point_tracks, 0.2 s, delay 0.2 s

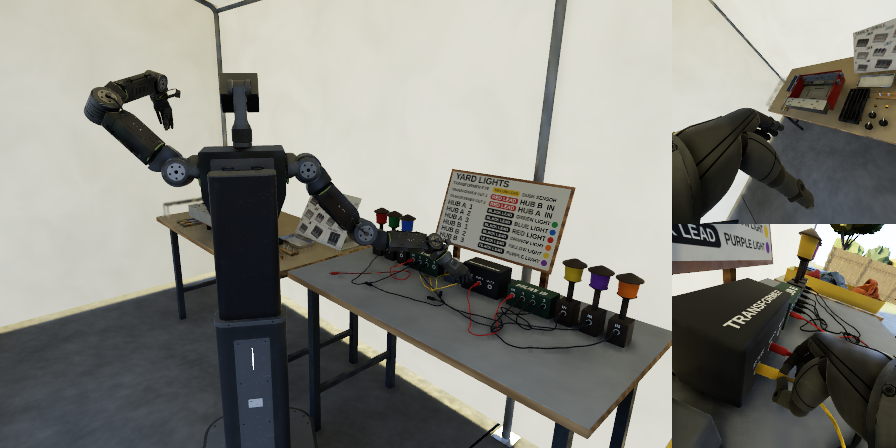R 498 228 1744, 36 81 47, 60 18 -78, 0, tips 13 30 90, 16 45 92, 6 38 53, -8 36 47, -18 35 43. L -676 -390 1817, 0 96 28, 16 28 -95, 81, tips 13 10 103, 18 -89 104, 3 -90 105, -11 -90 102, -24 -88 86. Base. Camera 1570, 0 -96 -28
0: (456.4, 258.1, 1.688)
1: (461.5, 281.2, 1.752)
2: (465.8, 282.7, 1.736)
3: (0.013, 0.030, 0.090)
4: (0.016, 0.045, 0.092)
5: (0.006, 0.038, 0.053)
6: (-0.008, 0.036, 0.047)
7: (-0.018, 0.035, 0.043)
10: (164.3, 95.4, 1.783)
11: (165.1, 127.2, 1.769)
12: (169.8, 125.4, 1.864)
13: (0.013, 0.010, 0.103)
14: (0.018, -0.089, 0.104)
15: (0.003, -0.090, 0.105)
16: (-0.011, -0.090, 0.102)
17: (-0.024, -0.088, 0.086)
base: (0.000, 0.000, 0.000)

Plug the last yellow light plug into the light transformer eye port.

0: (457.8, 257.2, 1.693)
1: (463.0, 280.2, 1.758)
2: (467.2, 281.6, 1.742)
3: (0.016, 0.040, 0.085)
4: (0.018, 0.035, 0.086)
6: (-0.008, 0.036, 0.046)
10: (164.5, 95.4, 1.784)
11: (165.3, 127.2, 1.770)
12: (169.9, 125.4, 1.865)
